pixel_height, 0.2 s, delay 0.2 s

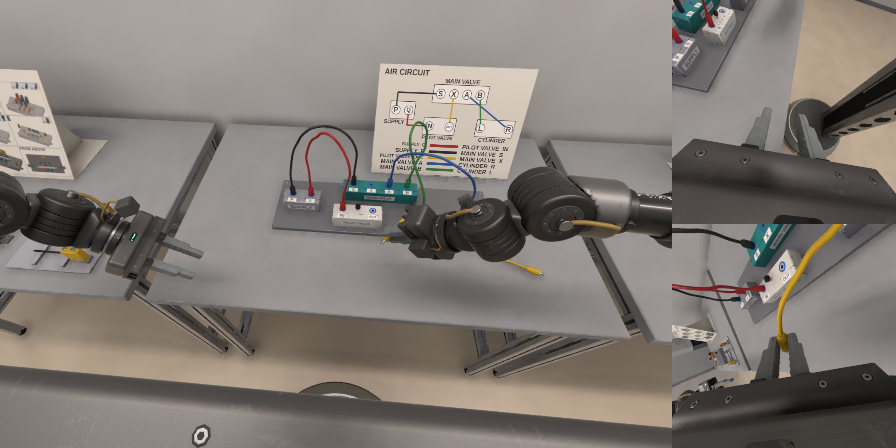R 117 506 334, -54 72 44, 70 67 -24, 13. L -280 502 265, 77 64 -6, -7 0 -100, 34. Base. Head 5 54. Camera 656, 0 81 58, 100 0 0

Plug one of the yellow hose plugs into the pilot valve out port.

R384221150558462477487 L191263154 B500500500
